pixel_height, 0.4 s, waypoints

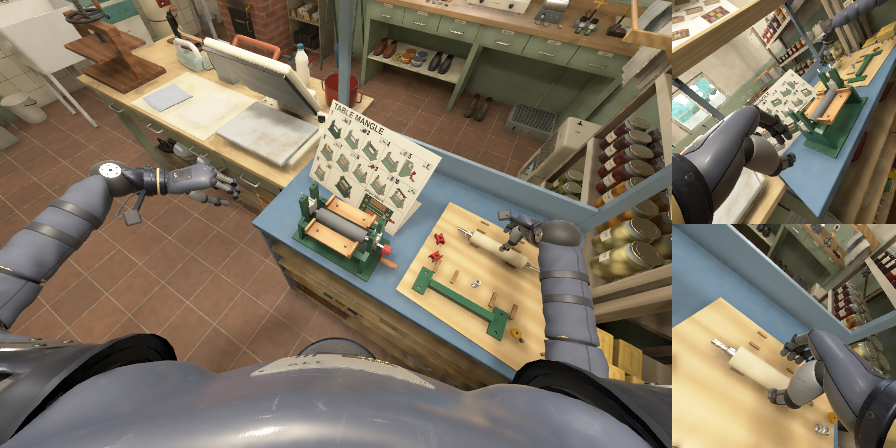R 519 648 343, -1 100 1, 56 0 83, 56, tips 15 11 124, 21 82 125, 4 82 125, -12 83 122, -28 85 109. L -275 497 379, 40 90 15, -84 43 -32, 20, tips 15 -30 125, 24 -64 126, 7 -64 126, -10 -40 66, -22 -39 59. Base. Camera 747, 0 85 52, 100 0 0

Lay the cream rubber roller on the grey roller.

R504242073498505499501t500500500i500500500m500500500r500500500l500500500 L229198251500500500501t500501500i500500500m500500500r500500499l500500500 B500500500
